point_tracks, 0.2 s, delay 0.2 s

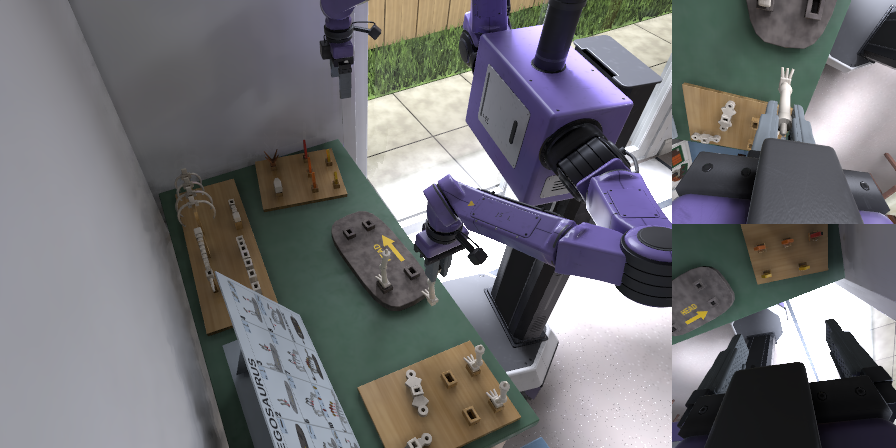R 12 -365 1294, 4 67 74, -22 -71 66, 94. L 211 100 1056, 5 68 73, 89 -36 28, 17. Base. Camera 1822, -4 -67 -74
0: (338.0, 37.4, 1.206)
1: (344.8, 93.4, 1.256)
2: (334.9, 70.1, 1.332)
10: (441.6, 232.2, 0.968)
11: (442.8, 267.0, 1.061)
12: (428.0, 273.8, 1.051)
base: (0.000, 0.000, 0.000)

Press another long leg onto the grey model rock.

0: (338.0, 37.3, 1.206)
1: (344.8, 93.4, 1.257)
2: (334.9, 70.1, 1.332)
10: (426.3, 202.8, 1.026)
11: (425.2, 239.3, 1.117)
12: (417.6, 242.8, 1.111)
